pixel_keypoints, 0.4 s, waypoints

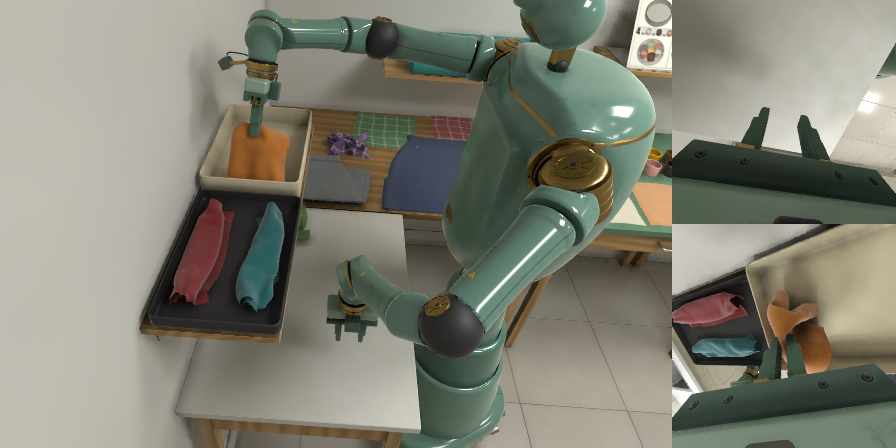R -185 -215 1058, -17 89 42, 3 -42 91, 9. L 31 259 1073, -5 73 68, 100 6 1, 41. Base. Camera 1028, 5 -73 -68

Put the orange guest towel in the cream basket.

R430294614423367587424368581 L516617500 B500500500
